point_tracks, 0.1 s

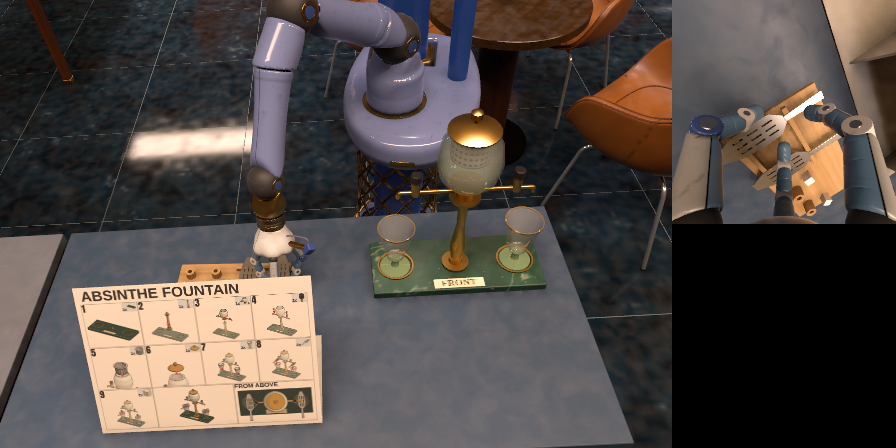R -126 129 1281, 6 85 52, -86 31 -40, 53, tips 0 -35 147, 30 17 147, -30 18 147. Base. Camera 1065, -5 -67 -74
0: (272.1, 235.7, 1.218)
1: (293.1, 275.4, 1.296)
2: (263.1, 286.9, 1.266)
3: (0.000, -0.035, 0.147)
4: (0.030, 0.017, 0.147)
5: (-0.030, 0.018, 0.147)
base: (0.000, 0.000, 0.000)

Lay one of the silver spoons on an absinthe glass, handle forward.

0: (272.6, 237.6, 1.223)
1: (293.4, 277.1, 1.300)
2: (263.4, 288.6, 1.271)
